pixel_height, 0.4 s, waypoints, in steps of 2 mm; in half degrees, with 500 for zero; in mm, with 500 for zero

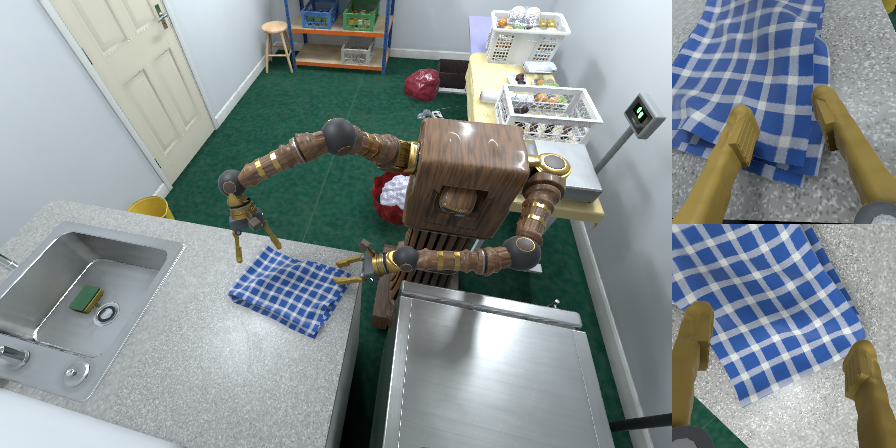R -254 741 475, 18 88 -44, -93 1 -37, 100. L -21 846 458, -90 44 6, 9 5 100, 43. Camera 1796, -3 79 61, 100 4 0

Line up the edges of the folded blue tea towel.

R258250528 L364266514503496500556
